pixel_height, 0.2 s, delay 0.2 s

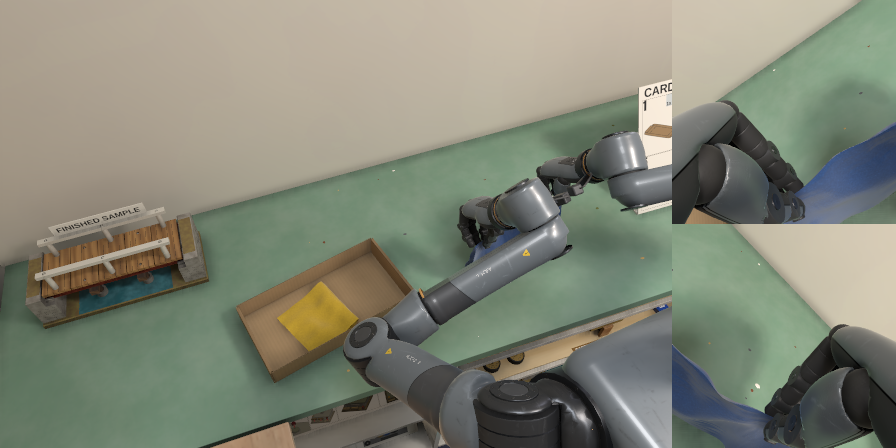R 392 881 755, 4 100 -7, -48 8 87, 0, tips 16 36 125, 24 50 125, 6 53 126, -13 48 121. L 240 882 670, 3 100 -7, 48 -7 -88, 0, tips 16 -35 125, 24 -50 125, 6 -50 126, -13 -47 120. Camera 1027, -5 77 63, 100 7 0

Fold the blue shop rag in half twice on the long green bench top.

R548201146t503523492i499491496m500492496r500500500 L482236145500500500501t502478492i499511495m500507496r500499500
